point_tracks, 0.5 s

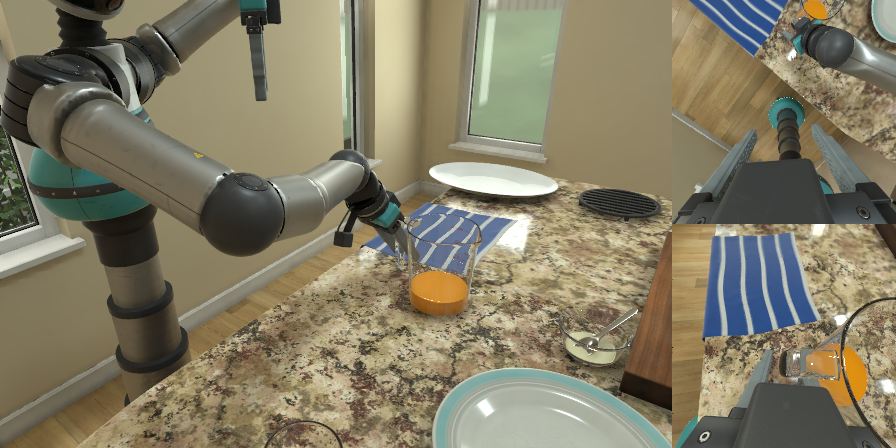R 128 50 893, 48 58 66, 64 29 -72, 33. L -123 -224 784, 3 91 42, 12 41 -90, 80. Camera 488, -3 -91 -42
0: (375.8, 211.7, 0.814)
1: (392.7, 245.2, 0.911)
2: (413.3, 254.3, 0.874)
10: (252.8, 8.1, 0.734)
11: (259.8, 92.6, 0.739)
12: (261.2, 83.1, 0.829)

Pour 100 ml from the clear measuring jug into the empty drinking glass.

0: (363.1, 190.7, 0.773)
1: (381.2, 227.2, 0.873)
2: (402.2, 236.7, 0.836)
10: (252.7, 8.0, 0.734)
11: (259.7, 92.5, 0.739)
12: (261.0, 83.1, 0.829)
